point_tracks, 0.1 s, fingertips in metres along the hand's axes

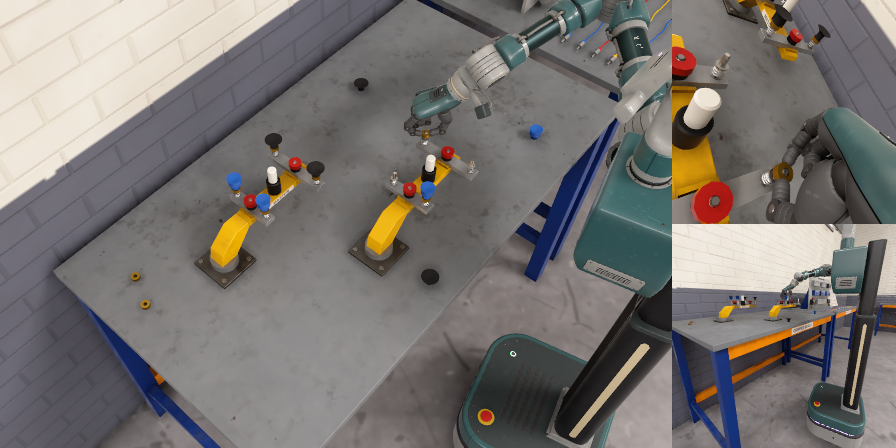R 203 -203 1562, -4 56 83, -100 2 -5, 6, tips 17 32 107, 18 61 108, 7 45 62, -10 43 56, -22 42 51. Base. Camera 2155, -2 -58 -82
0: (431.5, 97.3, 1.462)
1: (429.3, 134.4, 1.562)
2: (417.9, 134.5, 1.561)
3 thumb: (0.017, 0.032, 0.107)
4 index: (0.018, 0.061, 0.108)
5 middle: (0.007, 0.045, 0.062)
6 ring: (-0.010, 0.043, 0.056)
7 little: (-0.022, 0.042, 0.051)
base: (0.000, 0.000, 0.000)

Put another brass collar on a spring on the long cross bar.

0: (431.1, 99.3, 1.468)
1: (427.4, 136.2, 1.568)
2: (418.8, 136.2, 1.567)
3 thumb: (0.016, 0.036, 0.104)
4 index: (0.019, 0.053, 0.104)
6 ring: (-0.010, 0.043, 0.055)
7 little: (-0.021, 0.042, 0.051)
